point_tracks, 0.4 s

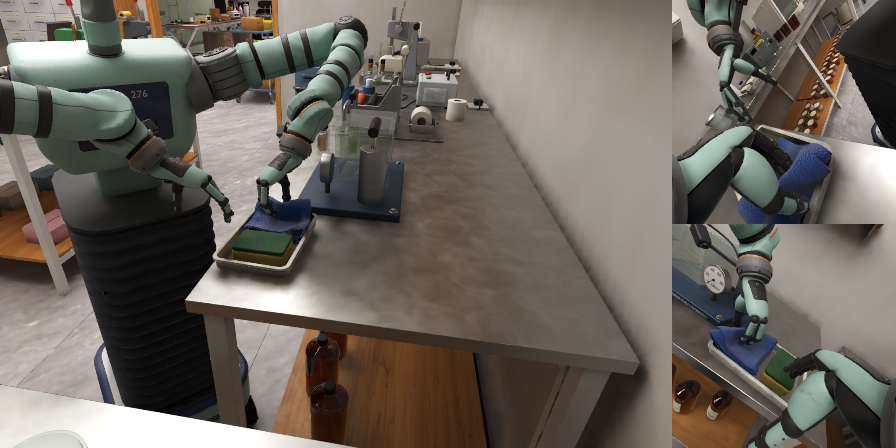R -234 -23 744, 7 76 65, 97 9 -22, 81, tips 13 -10 103, 18 88 105, 3 90 106. L -125 -30 845, -3 88 48, 61 -36 70, 25, tips 10 -7 105, 17 -43 103, 3 -46 104. Camera 427, 3 -87 -48
0: (180.9, 150.7, 0.666)
1: (176.7, 207.4, 0.755)
2: (228.2, 212.2, 0.733)
3: (0.013, -0.010, 0.103)
4: (0.018, 0.088, 0.105)
5: (0.003, 0.090, 0.106)
10: (269.9, 150.3, 0.788)
11: (280.5, 204.1, 0.861)
12: (264.5, 211.7, 0.829)
13: (0.010, -0.007, 0.105)
14: (0.017, -0.043, 0.103)
15: (0.003, -0.046, 0.104)

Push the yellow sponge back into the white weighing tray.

0: (180.8, 150.8, 0.666)
1: (176.7, 207.4, 0.755)
2: (228.2, 212.3, 0.733)
3: (0.013, -0.010, 0.104)
4: (0.018, 0.089, 0.104)
10: (268.7, 145.7, 0.780)
11: (283.4, 198.6, 0.861)
12: (259.2, 209.9, 0.814)
13: (0.012, -0.010, 0.105)
14: (0.018, -0.070, 0.105)
15: (0.003, -0.069, 0.105)
